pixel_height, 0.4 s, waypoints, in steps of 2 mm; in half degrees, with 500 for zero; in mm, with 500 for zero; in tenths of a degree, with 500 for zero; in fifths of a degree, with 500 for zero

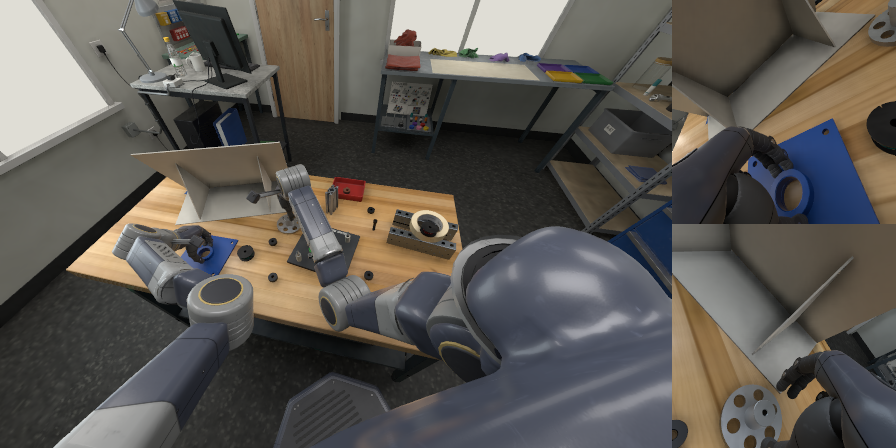R -159 561 530, 1 100 0, -41 1 91, 50, tips 15 16 124, 24 80 125, 6 81 125, -10 40 65, -21 40 58. L -418 615 405, 0 100 0, 3 0 -100, 45, tips 16 -15 124, 24 -74 125, 6 -75 125, -10 -43 56, -22 -42 51. Base. Head -30 50. Camera 1437, 0 76 65, 100 0 0

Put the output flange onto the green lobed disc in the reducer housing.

R286212430500486501504t500496500i500501500m500501501r500500501l500499501 L203250411500500500485t502473494i498514497m500512496r500500500l501501501 B500499500
